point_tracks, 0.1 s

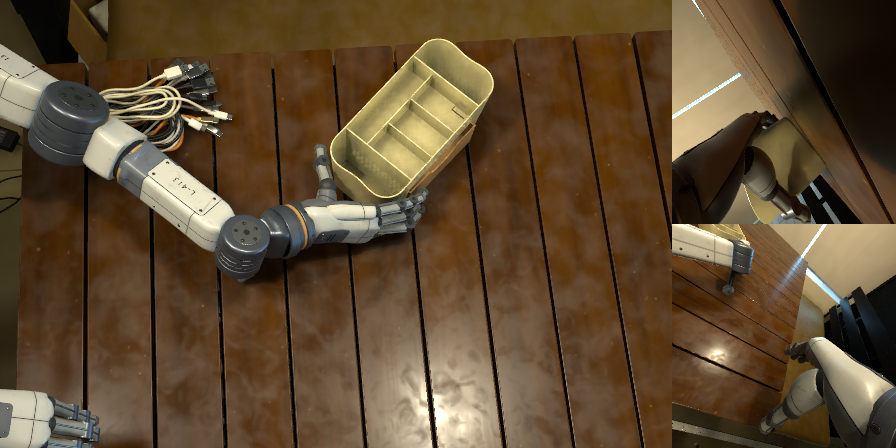R -331 220 1116, -2 33 94, 100 5 1, 96, tips 15 -12 123, 21 106 124, 4 106 125, -13 107 122, -28 104 102. L 43 -64 1319, 36 -76 54, -87 -49 -11, 96, tips 16 24 116, 21 -118 116, 4 -118 117, -13 -115 117, -29 -112 96. Camera 1266, 2 -32 -95
0: (5.1, 404.9, 1.002)
1: (-16.3, 419.1, 1.115)
2: (88.4, 424.4, 1.116)
3: (0.015, -0.012, 0.123)
4: (0.021, 0.106, 0.124)
5: (0.004, 0.106, 0.125)
6: (-0.013, 0.107, 0.122)
7: (-0.028, 0.104, 0.102)
10: (335.4, 245.1, 1.254)
11: (329.6, 152.5, 1.312)
12: (405.9, 196.0, 1.326)
13: (0.016, 0.024, 0.116)
14: (0.021, -0.118, 0.116)
15: (0.004, -0.118, 0.117)
16: (-0.013, -0.115, 0.117)
17: (-0.029, -0.112, 0.096)

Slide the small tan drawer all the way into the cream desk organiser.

0: (5.0, 405.0, 1.002)
1: (-16.4, 419.2, 1.115)
2: (88.3, 424.5, 1.116)
10: (335.4, 244.9, 1.254)
11: (329.6, 152.3, 1.312)
12: (405.9, 195.8, 1.326)
13: (0.016, 0.022, 0.117)
14: (0.021, -0.114, 0.118)
15: (0.004, -0.117, 0.118)
16: (-0.013, -0.114, 0.118)
17: (-0.029, -0.111, 0.098)
